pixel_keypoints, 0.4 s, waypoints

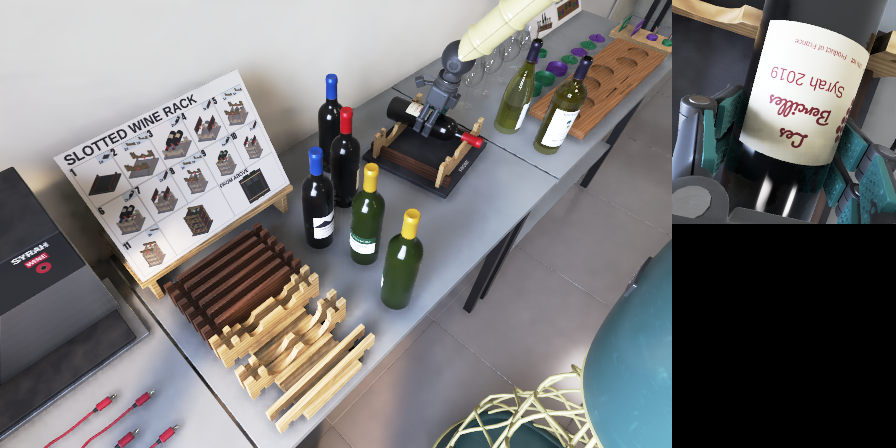R 280 -307 1325, -16 53 83, 59 -63 51, 73. Base. Camera 1708, 0 -63 -77

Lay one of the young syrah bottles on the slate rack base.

R605302501583362498599335504 B500500500
